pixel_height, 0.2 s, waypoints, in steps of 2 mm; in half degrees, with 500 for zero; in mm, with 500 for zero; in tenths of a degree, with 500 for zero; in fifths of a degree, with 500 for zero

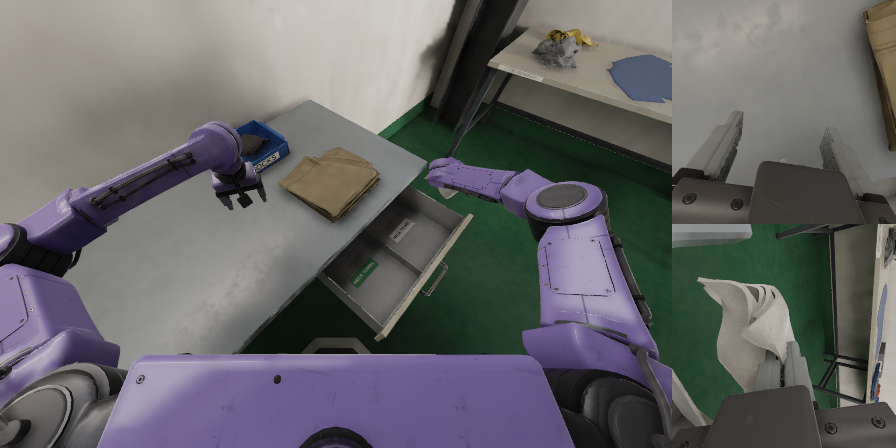R 434 602 614, 55 57 60, 39 -82 42, 8. L -248 486 391, -9 98 15, 94 3 34, 80. Base. Head 0 57. Camera 1450, 0 84 54, 100 0 0

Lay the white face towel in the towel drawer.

R448176412500499501496 L246199482499500500500 B500500499
